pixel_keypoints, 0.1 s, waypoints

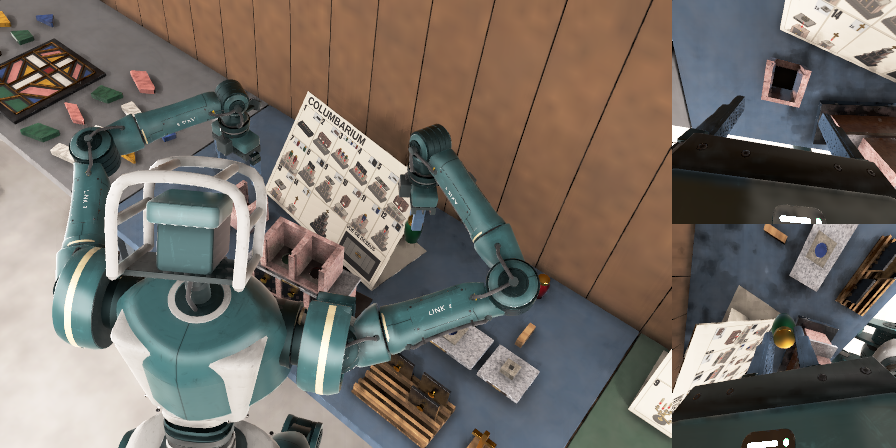R 166 -12 1388, -4 65 76, 0 76 -65, 28. L -230 -133 1582, -4 65 76, 75 52 -41, 104. Base. Camera 1308, 4 -65 -75

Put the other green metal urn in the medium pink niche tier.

R564428490556478489560500493 L399358501422435499384395501 B500500500
